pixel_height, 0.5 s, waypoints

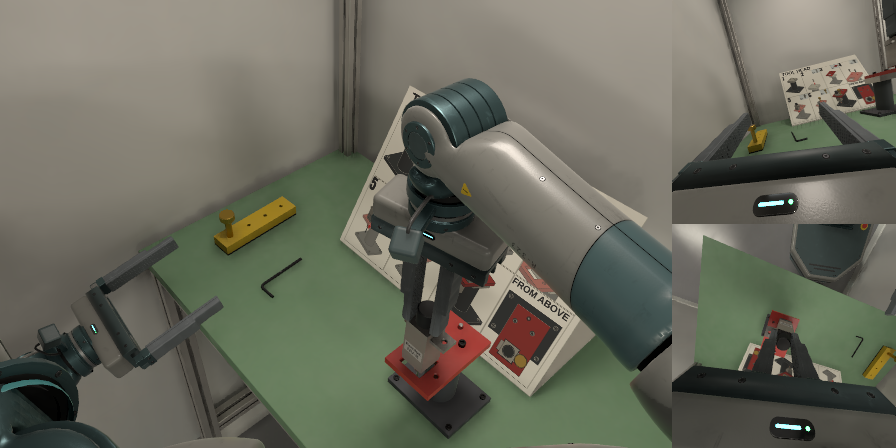R 102 552 435, 1 100 3, -79 -1 61, 25. L -220 689 619, 78 -23 58, 61 10 -79, 128. Base. Camera 788, 0 69 73, 100 0 0

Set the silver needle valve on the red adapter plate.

R424321223496498502490 L190274098500500500500 B500500500
